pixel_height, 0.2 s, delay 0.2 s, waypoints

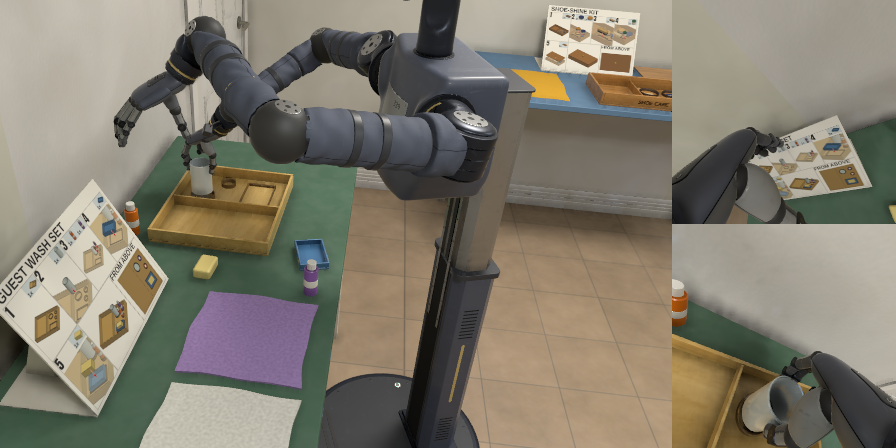R -331 868 1596, 1 100 0, -93 1 38, 53, tips 15 12 124, 24 80 125, 6 79 125, -10 43 56, -22 42 51. L -317 544 1120, 0 100 0, 98 0 22, 96, tips 15 12 123, 21 -106 124, 4 -106 125, -13 -107 122, -28 -104 102. Base. Camera 975, 4 54 84, 100 -6 0

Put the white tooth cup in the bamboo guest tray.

R200167103500500500485t501522497i499490499m500489497r500500500l501499501 L154134431 B500500500
